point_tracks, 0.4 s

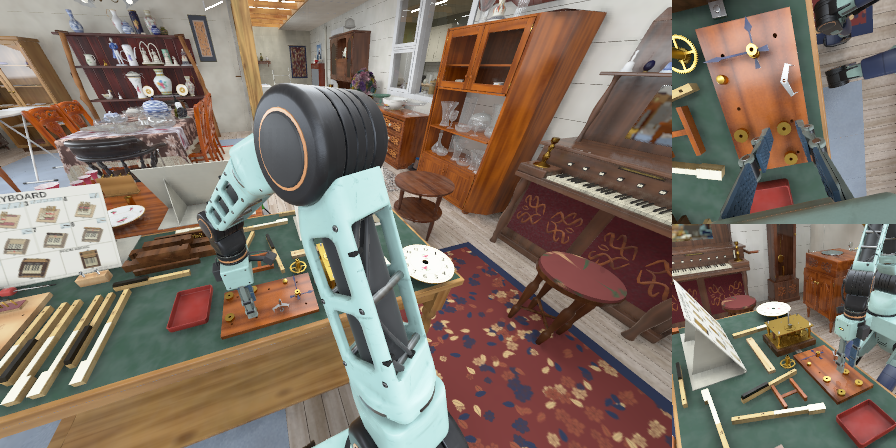R -238 222 626, 0 82 58, 37 54 -76, 42. Base. Camera 603, 0 -81 -58
0: (239.3, 273.1, 0.556)
1: (249.0, 293.9, 0.649)
2: (250.9, 311.8, 0.602)
base: (0.000, 0.000, 0.000)

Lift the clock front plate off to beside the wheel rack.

0: (238.1, 269.7, 0.549)
1: (248.1, 291.3, 0.642)
2: (249.9, 309.2, 0.595)
